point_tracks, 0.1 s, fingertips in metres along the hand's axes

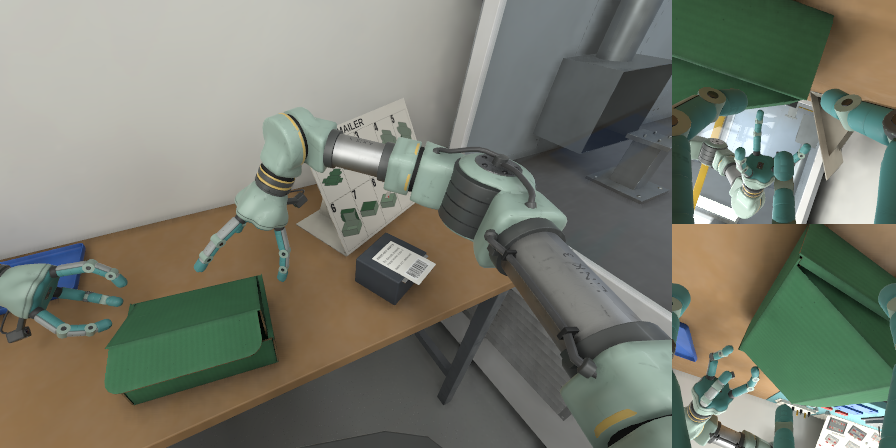R -171 55 584, -45 78 44, 31 60 -74, 142, tips 0 -82 147, 71 41 146, -71 41 147. L -398 139 566, 87 29 41, -47 18 86, 64, tips 0 40 146, 34 -20 147, -34 -20 147. Base. Camera 567, 0 -78 -62
0: (264.5, 200.2, 0.531)
1: (237.8, 226.4, 0.644)
2: (246.0, 286.1, 0.524)
3 thumb: (0.000, -0.082, 0.147)
4 index: (0.071, 0.041, 0.146)
5 middle: (-0.071, 0.041, 0.147)
10: (25.0, 287.2, 0.517)
11: (113.5, 300.5, 0.602)
12: (107.0, 301.8, 0.530)
13 thumb: (0.000, 0.040, 0.146)
14 index: (0.034, -0.020, 0.147)
15 middle: (-0.034, -0.020, 0.147)
base: (0.000, 0.000, 0.000)

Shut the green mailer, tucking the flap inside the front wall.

0: (263.9, 200.3, 0.533)
1: (237.4, 226.5, 0.646)
2: (245.5, 286.0, 0.526)
4 index: (0.071, 0.041, 0.147)
5 middle: (-0.071, 0.040, 0.146)
10: (25.4, 287.1, 0.518)
11: (113.6, 300.4, 0.603)
12: (107.2, 301.7, 0.531)
14 index: (0.035, -0.020, 0.147)
